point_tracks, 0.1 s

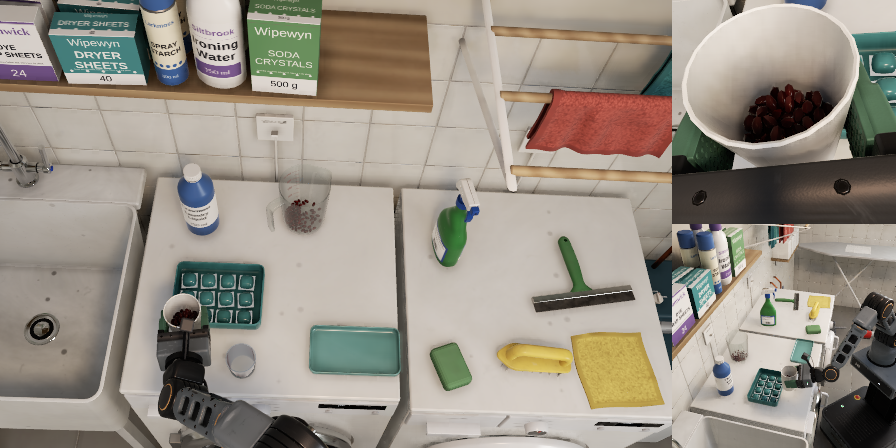R -301 187 1337, -15 -70 70, 99 -9 12, 66. Camera 1424, 6 -51 -86
0: (183.1, 368.0, 1.252)
1: (161.9, 319.3, 1.332)
2: (205.8, 314.7, 1.342)

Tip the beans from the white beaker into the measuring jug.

0: (194.8, 355.4, 1.247)
1: (176.0, 306.0, 1.327)
2: (217.6, 303.1, 1.335)
